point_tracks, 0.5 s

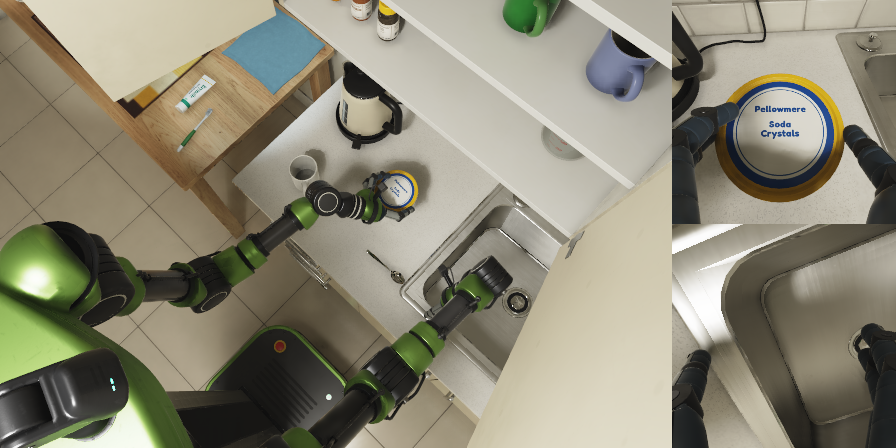R 307 202 1442, 8 20 98, 85 -52 4, 126, tips 0 -75 146, 12 74 147, -12 74 147. L 156 -83 1435, 64 -34 69, 61 77 -19, 100, tips 0 61 145, 12 -47 147, -12 -66 145. Camera 1489, -6 -29 -96
0: (456.8, 295.7, 1.325)
1: (427.3, 313.5, 1.439)
2: (473.6, 284.5, 1.445)
3: (0.000, -0.075, 0.146)
4: (0.012, 0.074, 0.147)
5: (-0.012, 0.074, 0.147)
10: (366.7, 205.9, 1.352)
11: (408.5, 208.9, 1.423)
12: (379.8, 174.5, 1.446)
13: (0.000, 0.061, 0.145)
14: (0.012, -0.047, 0.147)
15: (-0.012, -0.066, 0.145)

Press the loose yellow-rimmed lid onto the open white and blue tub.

0: (456.7, 295.9, 1.325)
1: (427.2, 313.7, 1.439)
2: (473.5, 284.6, 1.445)
10: (369.9, 204.7, 1.363)
11: (410.0, 205.5, 1.434)
12: (384.5, 175.0, 1.455)
13: (0.000, 0.049, 0.147)
14: (0.012, -0.048, 0.148)
15: (-0.012, -0.043, 0.148)
